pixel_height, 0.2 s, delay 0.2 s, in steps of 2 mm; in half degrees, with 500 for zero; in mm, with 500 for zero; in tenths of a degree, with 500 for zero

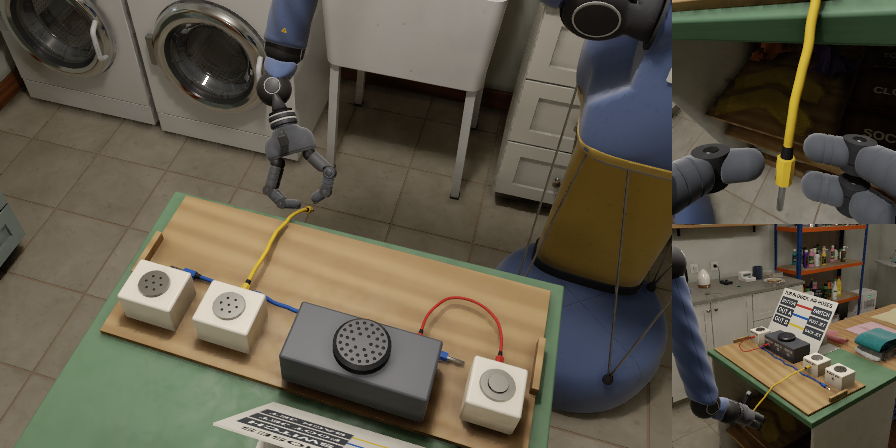R -58 1071 937, 27 61 -74, -95 30 -10, 27, tips 0 -26 158, 15 23 160, -15 24 160. Base. Camera 1858, 0 77 64, 100 -1 0

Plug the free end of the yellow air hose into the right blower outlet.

R306208391500500500501t500499500i500500500m500500500 B500500500
